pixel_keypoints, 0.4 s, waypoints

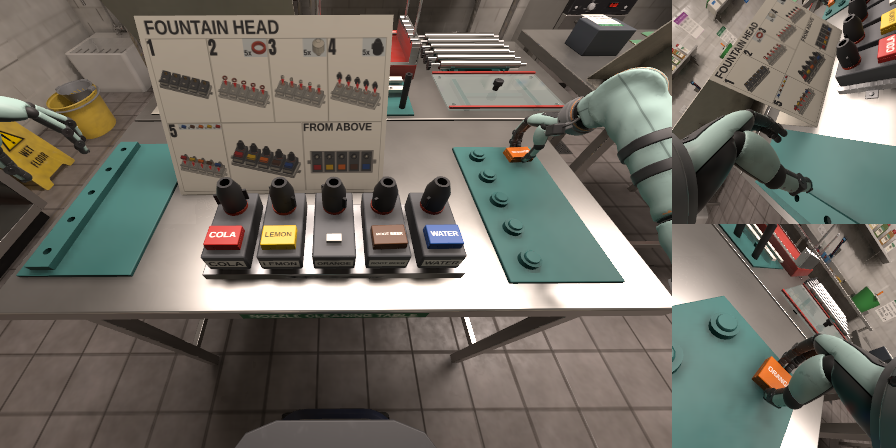R 423 -167 589, 0 59 81, -8 -81 58, 33, tips 13 17 104, 18 62 105, 3 62 105. L -417 -95 377, 0 58 81, -57 67 -48, 63, tips 13 -1 105, 18 -77 106, 4 -77 105. Base. Head 0 37. Camera 404, 0 -59 -81

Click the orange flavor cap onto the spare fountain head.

R725301468691388482683374465t504540482i499471489m501484495 L129274501187426504245381498t500501500i501501500m500500500 B500500500 E502500
